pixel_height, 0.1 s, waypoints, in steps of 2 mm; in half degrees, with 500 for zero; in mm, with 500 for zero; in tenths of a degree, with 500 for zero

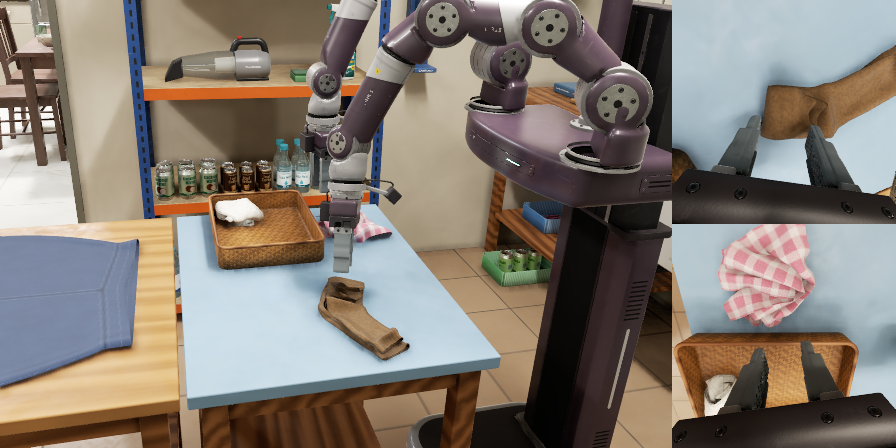R -17 467 1294, 0 100 0, 42 0 -91, 38. L 30 539 1059, -2 97 -26, -12 -26 -96, 51. Base. Camera 1398, 1 40 92, 100 -3 0

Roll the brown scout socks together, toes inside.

R321182466500500500500 L342264427500500500500 B500501500
